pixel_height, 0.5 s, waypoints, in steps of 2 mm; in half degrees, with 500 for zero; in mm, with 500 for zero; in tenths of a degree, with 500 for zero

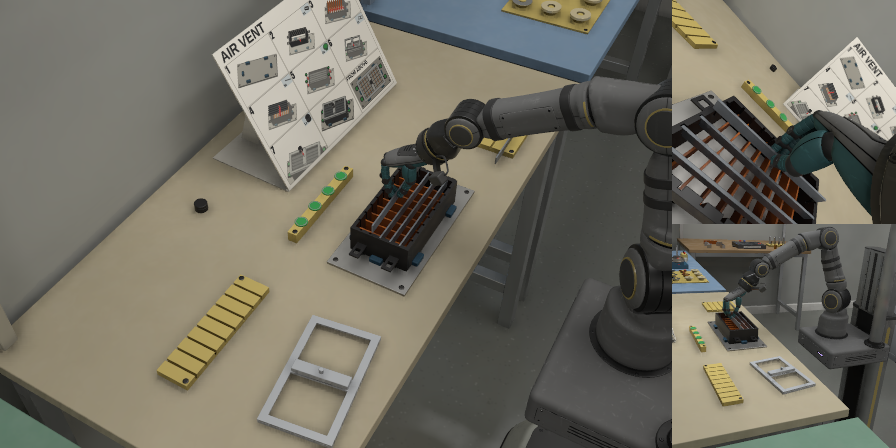R 92 980 1045, -5 100 -1, -87 -4 50, 0, tips 12 32 104, 20 44 105, 6 44 105. Base. Camera 1922, -1 71 70, 100 2 0

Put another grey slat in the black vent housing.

R395193468t500504499i499498499m500498498 B500500500
